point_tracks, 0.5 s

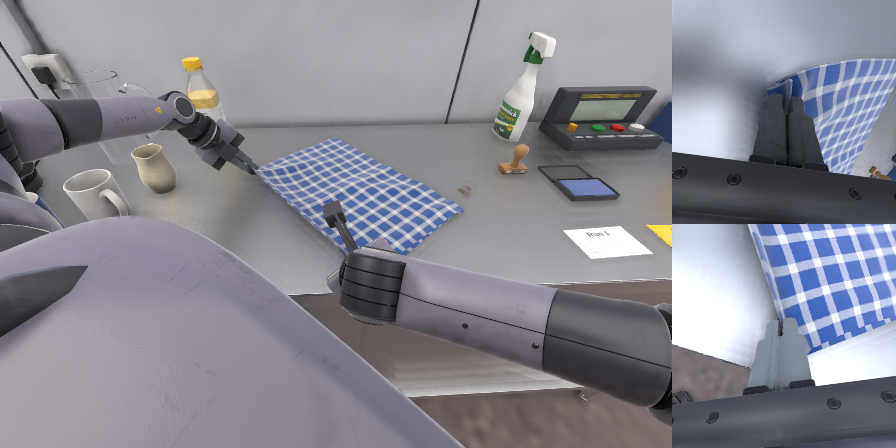R 39 72 487, 1 6 100, 78 -62 4, 3. L -214 -144 717, 46 34 82, 64 -77 -4, 6. Head 42 43. Camera 415, 0 -73 -68
0: (364.9, 273.1, 0.367)
1: (352.7, 269.5, 0.486)
2: (363.1, 261.2, 0.487)
10: (210.2, 137.6, 0.619)
11: (252.7, 161.5, 0.717)
12: (246.2, 169.7, 0.718)
head: (0.734, 0.750)

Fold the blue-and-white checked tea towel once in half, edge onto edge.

0: (365.9, 272.9, 0.366)
1: (353.0, 270.2, 0.486)
2: (364.9, 260.6, 0.487)
10: (214.8, 139.5, 0.604)
11: (251.0, 162.7, 0.713)
12: (245.4, 168.6, 0.713)
head: (0.735, 0.748)
